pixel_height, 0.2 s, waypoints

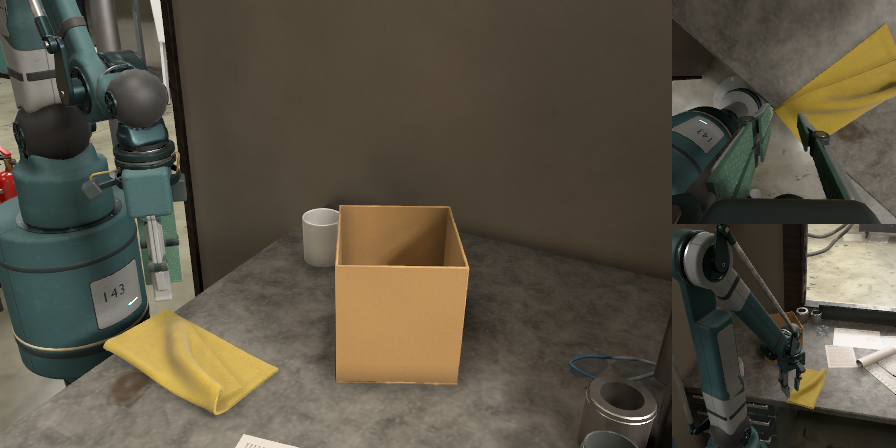R -289 539 900, 0 100 1, 22 1 -98, 46. Camera 622, 0 44 90, 100 0 0

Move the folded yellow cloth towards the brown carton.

R165272102499514500500
